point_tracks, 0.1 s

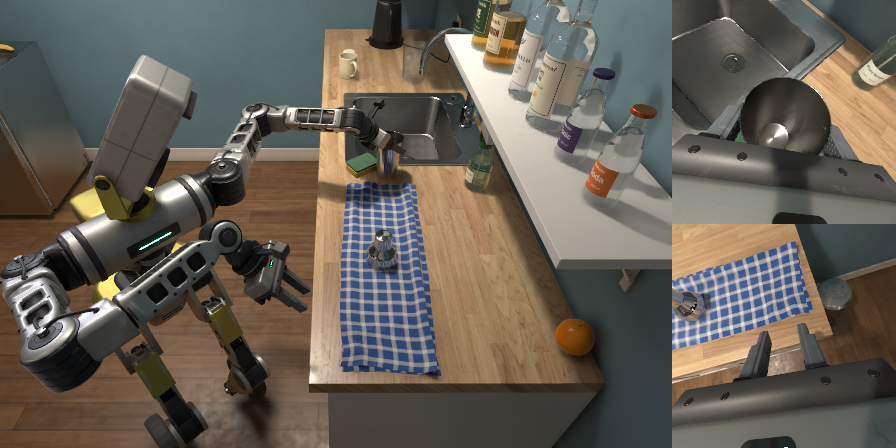R -69 147 880, 66 59 47, -7 68 -73, 35. L 176 -250 1384, 63 17 76, 58 55 -60, 81. Camera 1775, 0 -74 -68
0: (256.2, 263.8, 0.823)
1: (302.5, 285.7, 0.900)
2: (298.9, 307.5, 0.860)
10: (369.4, 131.0, 1.293)
11: (401.8, 150.9, 1.354)
12: (380.7, 136.5, 1.415)

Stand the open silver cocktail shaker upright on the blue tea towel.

0: (256.5, 263.6, 0.823)
1: (302.7, 285.6, 0.900)
2: (299.1, 307.4, 0.860)
10: (369.6, 129.8, 1.290)
11: (399.9, 148.6, 1.357)
12: (382.7, 136.9, 1.406)
